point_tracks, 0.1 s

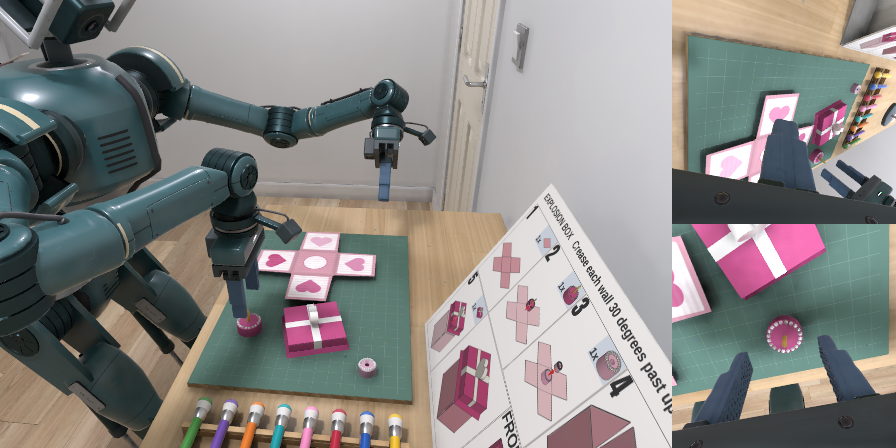R -141 112 754, 2 87 49, -12 49 -87, 60. L 95 -58 951, -8 98 -21, -10 -22 -97, 0. Base. Camera 541, -2 -87 -49
0: (236.2, 228.2, 0.696)
1: (252.1, 279.4, 0.789)
2: (237.8, 311.1, 0.720)
10: (386.5, 136.8, 0.976)
11: (383.1, 192.4, 0.941)
12: (383.1, 195.2, 0.960)
base: (0.000, 0.000, 0.000)

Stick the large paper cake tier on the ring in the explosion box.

0: (236.9, 233.0, 0.700)
1: (252.6, 283.4, 0.793)
2: (238.4, 315.3, 0.724)
10: (386.4, 136.8, 0.976)
11: (383.1, 192.3, 0.941)
12: (383.2, 195.1, 0.961)
